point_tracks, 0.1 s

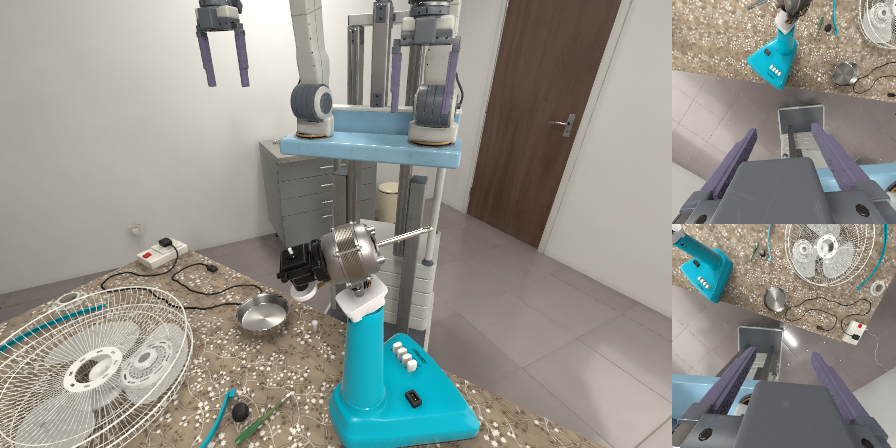R -246 -325 703, 2 89 46, -94 -15 31, 80. L 154 -217 571, 2 89 46, -94 -14 31, 80. Camera 666, -2 -89 -46
0: (216.8, 17.1, 0.647)
1: (245.7, 80.2, 0.687)
2: (209.1, 80.1, 0.718)
10: (426.3, 29.2, 0.515)
11: (391.6, 104.9, 0.586)
12: (447.0, 106.3, 0.555)

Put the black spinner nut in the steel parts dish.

0: (219.6, 34.6, 0.662)
1: (247.7, 95.4, 0.702)
2: (211.8, 94.7, 0.733)
10: (424.1, 51.1, 0.530)
11: (390.4, 122.3, 0.601)
12: (444.3, 124.7, 0.570)
